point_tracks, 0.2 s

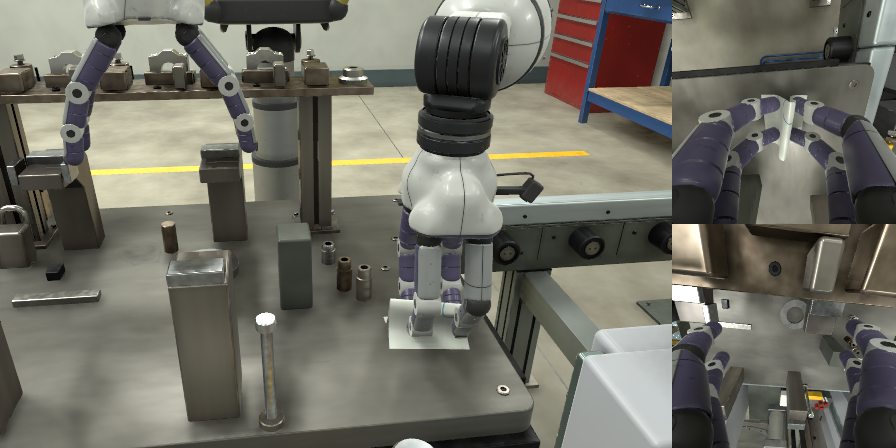R -245 -123 795, 0 90 44, 97 -10 22, 202, tips 29 -117 235, 29 116 235, -29 116 235, -29 -116 235. L 134 122 751, -1 90 44, 4 44 -90, 15, tips 30 22 232, 29 -19 231, -29 -19 231, -29 19 231. Camera 572, 0 -90 -44
0: (151.1, 49.4, 0.742)
1: (79.8, 141.9, 0.771)
2: (241.2, 131.3, 0.819)
3: (0.029, -0.117, 0.235)
4: (0.029, 0.116, 0.235)
5: (-0.029, 0.116, 0.235)
6: (-0.029, -0.116, 0.235)
10: (442.4, 234.2, 0.699)
11: (437.1, 321.2, 0.736)
12: (431.8, 306.0, 0.767)
13: (0.030, 0.022, 0.232)
14: (0.029, -0.019, 0.231)
15: (-0.029, -0.019, 0.231)
16: (-0.029, 0.019, 0.231)

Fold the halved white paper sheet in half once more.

0: (151.1, 49.5, 0.742)
1: (79.8, 142.0, 0.771)
2: (241.2, 131.4, 0.819)
10: (442.7, 231.4, 0.697)
11: (436.9, 317.6, 0.736)
12: (432.4, 304.6, 0.763)
13: (0.030, 0.019, 0.232)
14: (0.029, -0.016, 0.231)
15: (-0.029, -0.017, 0.231)
16: (-0.029, 0.016, 0.231)
